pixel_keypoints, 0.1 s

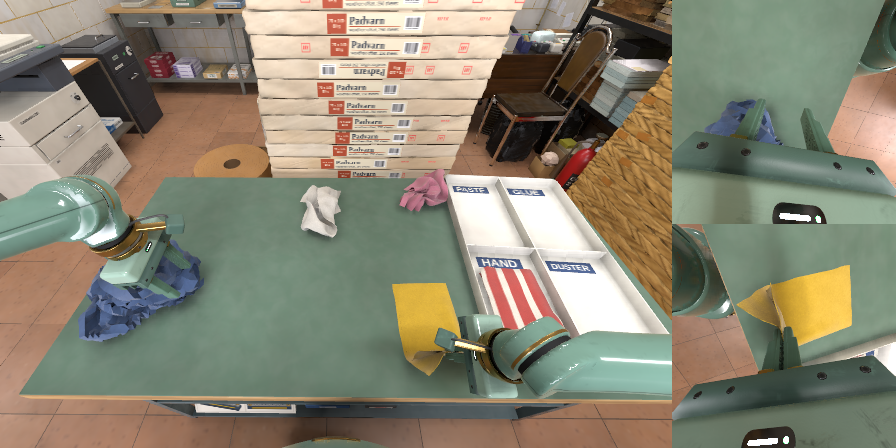R 218 239 511, -14 40 91, 1 -92 40, 2. L -302 103 521, 18 60 78, 0 79 -61, 50. Base. Head 0 48. Camera 1457, 0 -67 -74

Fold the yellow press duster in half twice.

R650650544613674524611660523 L293528501 B500500500 E500500
